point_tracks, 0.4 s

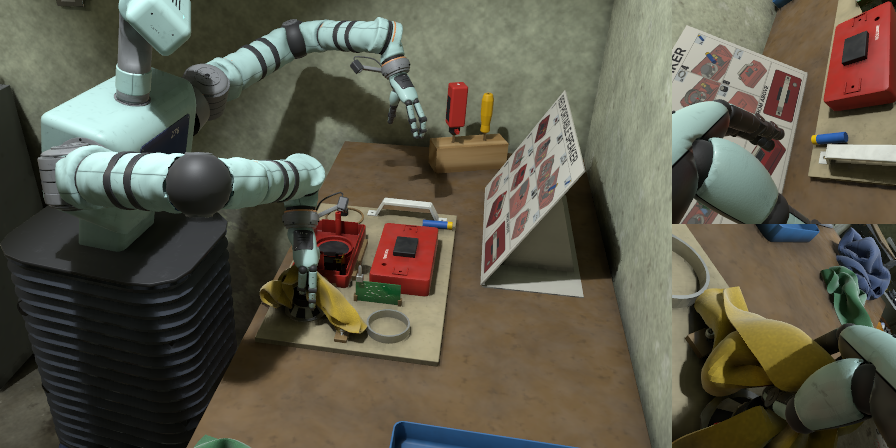R -48 120 1199, 1 86 51, 1 50 -86, 0, tips 19 43 100, 18 75 107, 3 35 103. L 151 -217 1491, 1 86 50, -54 -42 73, 81, tips 13 10 103, 18 -89 104, 3 -89 105. Base. Camera 769, -1 -86 -50
0: (306.3, 232.9, 1.139)
1: (308.6, 286.8, 1.208)
2: (308.4, 293.4, 1.191)
3: (0.019, 0.043, 0.100)
4: (0.018, 0.075, 0.107)
5: (0.003, 0.035, 0.103)
10: (405.1, 73.4, 1.430)
11: (389.5, 119.0, 1.528)
12: (417.0, 133.2, 1.454)
13: (0.013, 0.010, 0.103)
14: (0.018, -0.089, 0.104)
15: (0.003, -0.089, 0.105)
base: (0.000, 0.000, 0.000)

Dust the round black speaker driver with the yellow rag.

0: (306.5, 229.0, 1.151)
1: (309.0, 282.5, 1.221)
2: (308.7, 289.0, 1.203)
3: (0.015, 0.045, 0.099)
4: (0.018, 0.073, 0.107)
5: (0.003, 0.033, 0.102)
10: (405.0, 73.4, 1.430)
11: (389.4, 119.0, 1.528)
12: (417.0, 133.2, 1.454)
